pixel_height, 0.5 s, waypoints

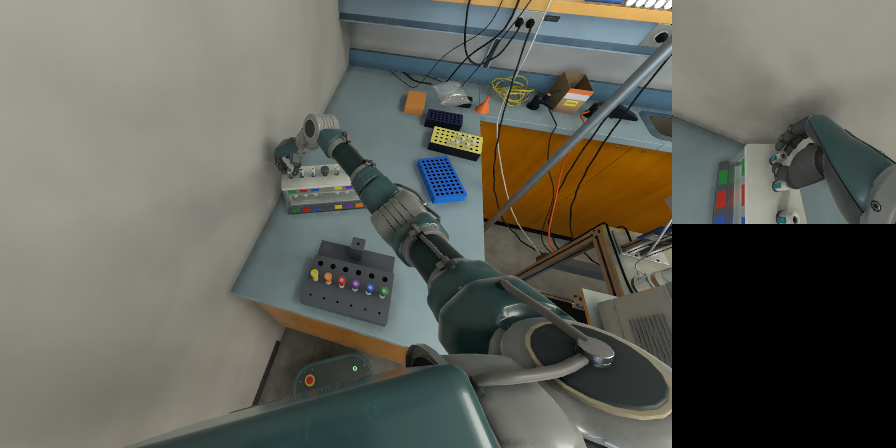R -151 582 564, -7 100 2, -90 -7 43, 17, tips 15 31 125, 24 63 126, 6 63 126, -10 39 63, -21 38 58. Base. Head -13 58. Camera 736, 0 85 53, 100 0 0

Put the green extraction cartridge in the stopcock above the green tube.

R296168205500500500501t500499500i500500500m500501500r500501502l500500501 B500500500 E500500
